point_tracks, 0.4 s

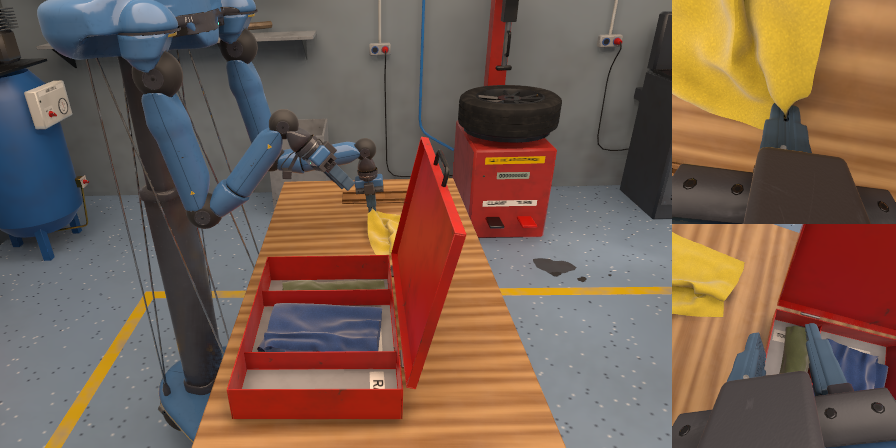R 25 -108 1366, 70 64 31, 28 15 -95, 42. L 128 -52 1813, 14 88 45, -99 9 13, 3. Base. Camera 834, -4 -89 -45
0: (312.0, 151.3, 1.329)
1: (340.8, 181.4, 1.395)
2: (347.8, 183.2, 1.337)
10: (367.4, 177.0, 1.759)
11: (368.0, 208.6, 1.814)
12: (374.5, 208.0, 1.812)
base: (0.000, 0.000, 0.000)

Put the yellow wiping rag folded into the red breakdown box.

0: (312.0, 151.4, 1.328)
1: (340.9, 181.5, 1.395)
2: (347.9, 183.2, 1.336)
10: (373.3, 183.2, 1.707)
11: (373.9, 215.7, 1.762)
12: (380.3, 215.3, 1.757)
base: (-0.010, 0.013, 0.073)
